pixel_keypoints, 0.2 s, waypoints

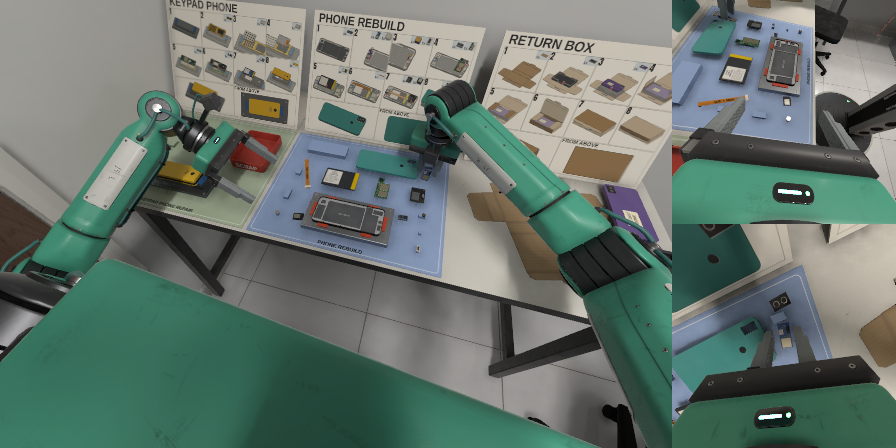R 240 -144 733, 11 41 90, 88 39 -28, 30. L -162 -101 606, 79 50 35, -26 79 -55, 110. Base. Camera 534, 0 -58 -81

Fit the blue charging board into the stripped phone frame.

R601372513583414509598422512 L372378500 B500500500
